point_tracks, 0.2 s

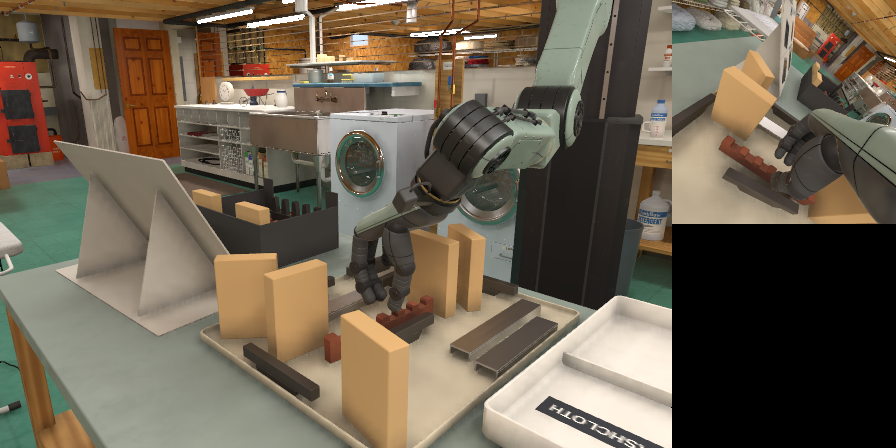R 70 103 708, 2 96 28, -61 -21 76, 20, tips 20 37 149, 31 76 150, 8 76 150, -14 48 79. Base. Camera 370, -2 -96 -28
0: (384.0, 214.0, 0.674)
1: (393.4, 299.0, 0.692)
2: (374.1, 290.2, 0.723)
3: (0.020, 0.037, 0.149)
4: (0.031, 0.076, 0.150)
5: (0.008, 0.076, 0.150)
6: (-0.014, 0.048, 0.079)
base: (0.000, 0.000, 0.000)

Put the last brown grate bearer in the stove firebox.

0: (383.2, 215.0, 0.674)
1: (392.6, 300.1, 0.692)
2: (373.3, 291.1, 0.723)
3: (0.019, 0.036, 0.149)
5: (0.009, 0.076, 0.150)
